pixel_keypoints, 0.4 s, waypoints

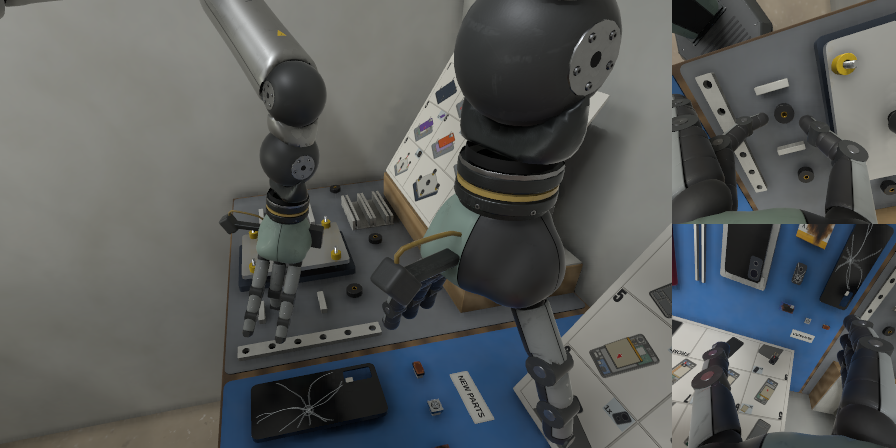R 112 107 331, 5 85 53, -57 -41 71, 126, tips 0 -75 145, 23 74 147, 0 74 147, -23 74 147. L -84 106 642, -11 83 55, 16 -53 83, 35, tips 0 27 145, 23 -101 131, 0 -26 146, -23 -100 132. Base. Camera 464, -5 -85 -53

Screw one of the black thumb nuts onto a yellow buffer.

R658512500t500500500i500500500m500500500r500500500 L450516515453591509443623516t500500500i500498498m500500500r500497497 B500500500
